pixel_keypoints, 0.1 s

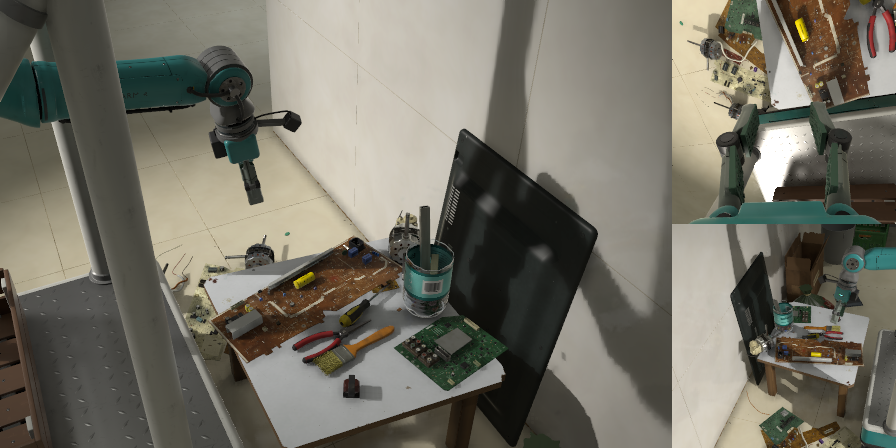R -149 -68 1228, 10 67 73, 27 69 -67, 50. Camera 953, 0 -80 -61

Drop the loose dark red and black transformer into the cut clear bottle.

R409406484426460485430502483
